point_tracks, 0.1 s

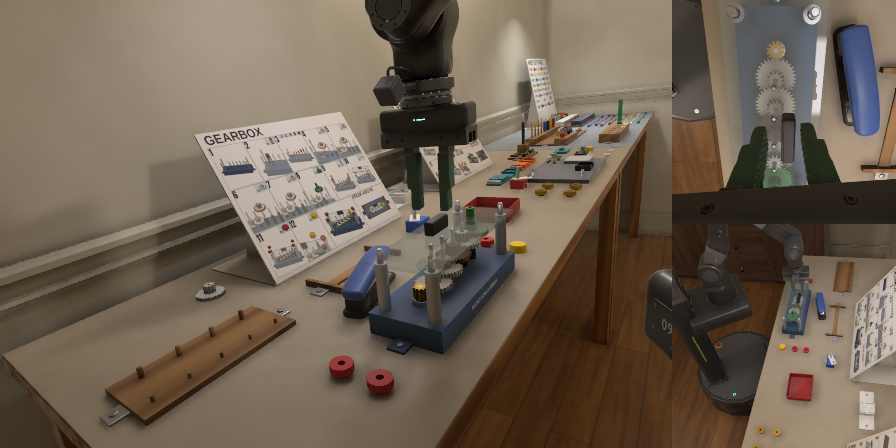R 127 -31 549, 12 95 28, -83 -5 55, 28. Base. Camera 287, -12 -95 -28
0: (425.2, 105.7, 0.516)
1: (448.4, 199.7, 0.536)
2: (413.8, 198.9, 0.562)
base: (0.000, 0.000, 0.000)

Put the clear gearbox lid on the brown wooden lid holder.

0: (429.3, 122.4, 0.537)
1: (451.3, 212.5, 0.556)
2: (419.1, 210.4, 0.586)
